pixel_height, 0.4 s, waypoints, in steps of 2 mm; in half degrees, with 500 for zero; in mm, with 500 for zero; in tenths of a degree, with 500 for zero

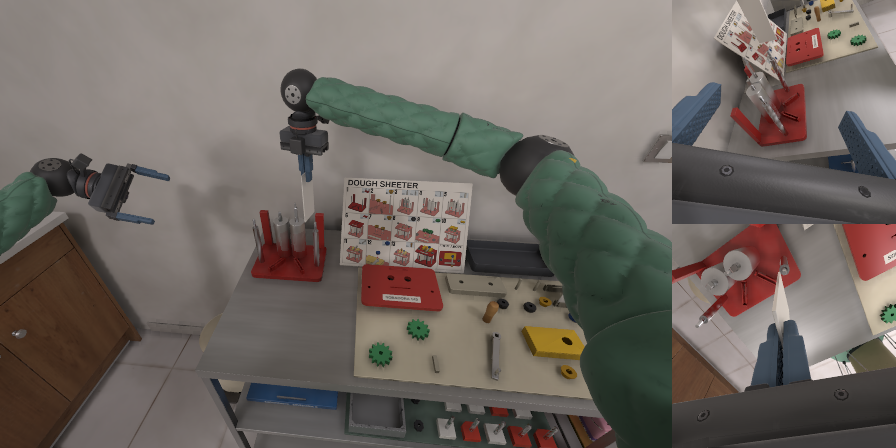R -76 345 689, 1 100 -1, 93 -1 -38, 2. L -446 372 618, 95 31 8, -11 55 -83, 110. Base. Camera 1569, 0 59 81, 100 0 0

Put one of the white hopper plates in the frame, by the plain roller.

R269186591501530500498 L155197599500500500500 B500500500
